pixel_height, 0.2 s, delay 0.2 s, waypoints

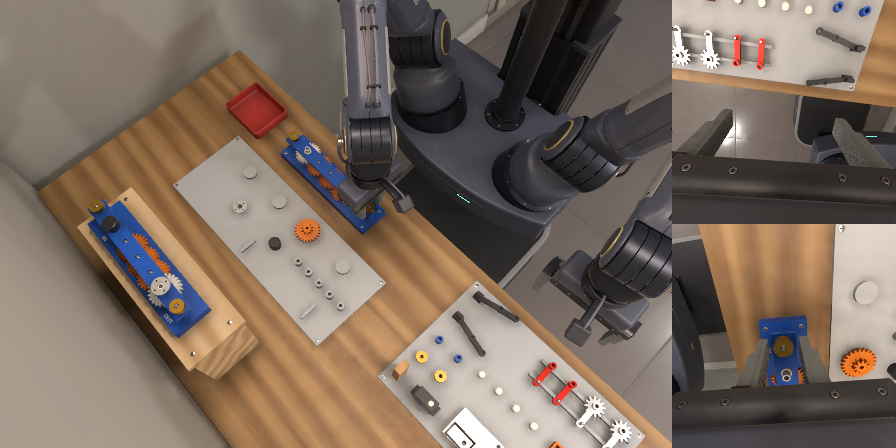R 21 921 446, 0 100 0, -74 0 -67, 32. L 323 821 214, 0 100 0, -70 0 71, 110. Base. Camera 990, -4 91 41, 100 4 0

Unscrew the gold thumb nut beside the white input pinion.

R368205068499500501501 L572309170500500500500
